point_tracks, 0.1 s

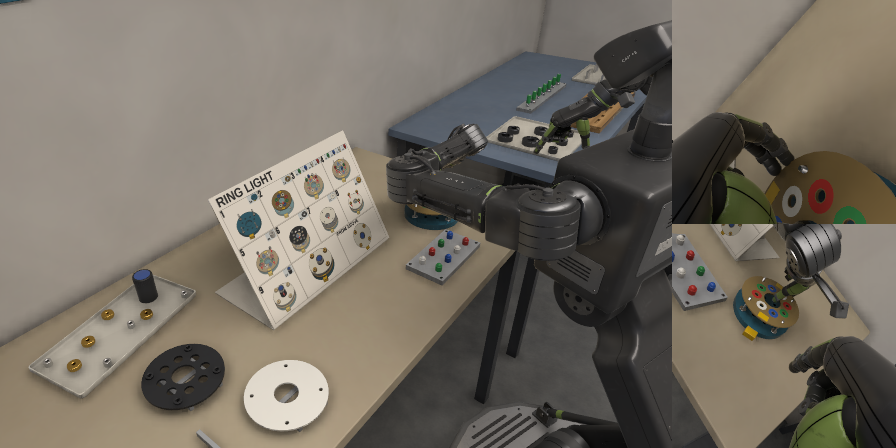R 568 -183 1291, 1 84 54, -98 -11 19, 72, tips 15 -12 123, 15 105 124, 7 44 75, -10 40 66, -21 39 60. L 224 -87 1419, -17 86 48, 82 39 -41, 48, tips 15 -15 125, 24 -79 125, 7 -78 125, -10 -43 57, -22 -41 52. Base. Camera 1614, -2 -83 -55
0: (571.8, 104.7, 1.226)
1: (579.7, 152.1, 1.283)
2: (541.3, 149.1, 1.300)
3: (0.015, -0.012, 0.123)
4: (0.015, 0.105, 0.124)
5: (0.007, 0.044, 0.075)
6: (-0.010, 0.040, 0.066)
7: (-0.021, 0.039, 0.060)
10: (427.1, 151.5, 1.361)
11: (426.8, 196.2, 1.405)
12: (405.1, 187.2, 1.433)
13: (0.015, -0.015, 0.125)
14: (0.024, -0.079, 0.125)
15: (0.007, -0.078, 0.125)
16: (-0.010, -0.043, 0.057)
17: (-0.022, -0.041, 0.052)
base: (0.000, 0.000, 0.000)

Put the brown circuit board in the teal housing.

0: (571.7, 104.7, 1.226)
1: (579.7, 152.1, 1.283)
2: (541.2, 149.1, 1.300)
3: (0.016, -0.012, 0.123)
4: (0.015, 0.106, 0.124)
6: (-0.010, 0.040, 0.067)
7: (-0.021, 0.039, 0.059)
10: (427.1, 151.5, 1.361)
11: (424.4, 195.2, 1.408)
12: (407.4, 188.2, 1.430)
13: (0.015, -0.023, 0.123)
14: (0.023, -0.075, 0.125)
15: (0.007, -0.074, 0.124)
16: (-0.011, -0.043, 0.057)
